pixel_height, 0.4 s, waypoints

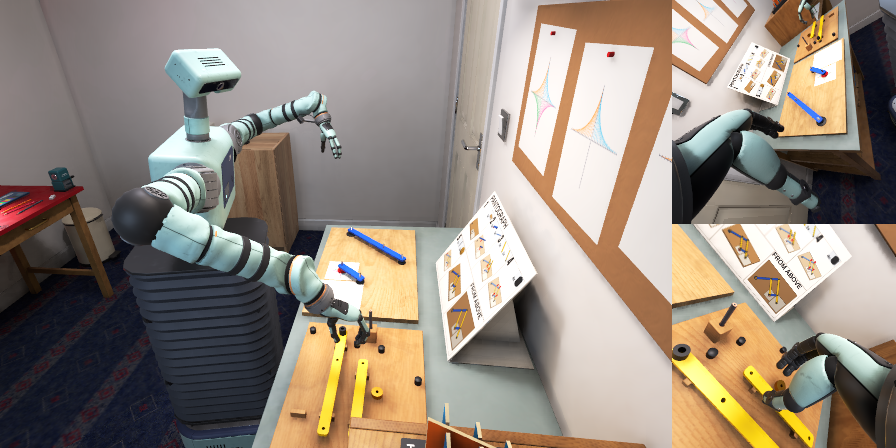R -4 614 635, 0 100 0, 100 0 -6, 32, tips 12 17 105, 18 62 105, 4 61 105. L -46 461 1475, 0 100 0, -57 0 82, 81, tips 13 10 103, 18 -89 104, 3 -90 105. Base. Camera 734, -2 46 89, 100 5 0

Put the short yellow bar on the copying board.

R357379076499510500499t500500500 L329152273 B500500500
